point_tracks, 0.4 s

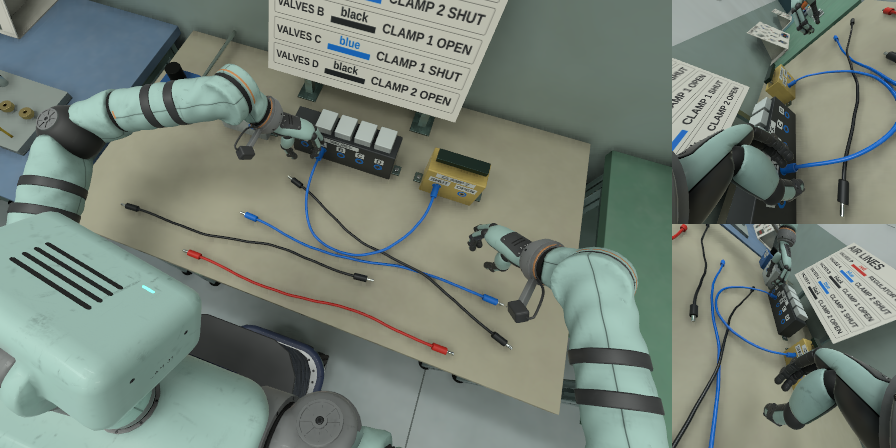R 262 55 599, 1 36 93, -39 -86 34, 25, tips 12 20 104, 20 58 105, 5 58 105. L -68 -148 701, 1 37 93, -98 19 -7, 25, tips 13 -20 104, 20 -58 105, 5 -58 105. Base. Camera 687, 0 -37 -93
0: (514.5, 231.1, 0.487)
1: (488.4, 265.3, 0.591)
2: (474.7, 242.8, 0.606)
3: (0.012, 0.020, 0.104)
4: (0.020, 0.058, 0.105)
5: (0.005, 0.058, 0.105)
10: (295.7, 114.0, 0.590)
11: (291.9, 154.3, 0.700)
12: (312.9, 150.6, 0.703)
13: (0.013, -0.020, 0.104)
14: (0.020, -0.058, 0.105)
15: (0.005, -0.058, 0.105)
base: (0.000, 0.000, 0.000)

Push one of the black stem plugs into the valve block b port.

0: (540.6, 271.7, 0.466)
1: (504.7, 300.9, 0.570)
2: (497.3, 274.7, 0.586)
3: (0.013, 0.020, 0.104)
10: (289.5, 117.4, 0.585)
11: (287.2, 159.2, 0.693)
12: (307.1, 151.8, 0.699)
15: (0.006, -0.058, 0.105)
